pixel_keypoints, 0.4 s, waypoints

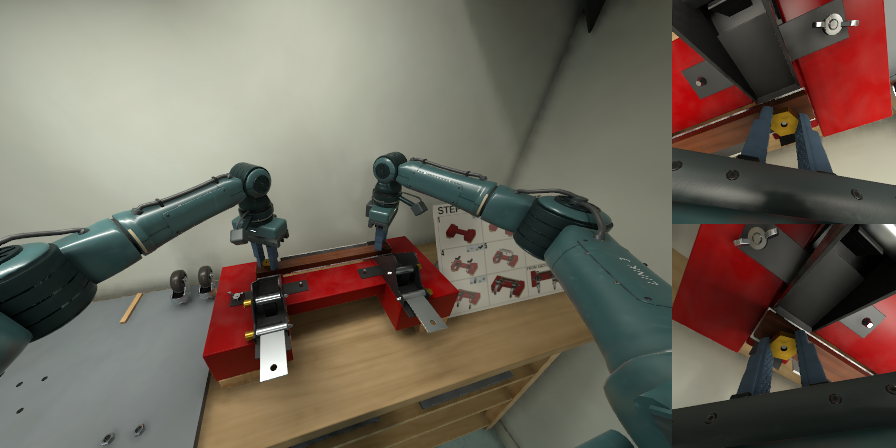R 122 51 614, 0 85 52, -45 46 -76, 24. L -166 93 543, 0 85 52, -94 -17 28, 25. Base. Head -15 31. Camera 524, 0 -86 -52

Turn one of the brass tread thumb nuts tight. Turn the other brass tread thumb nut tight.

R548467500537518507551535492 L422492499419564460442549538 B500500500
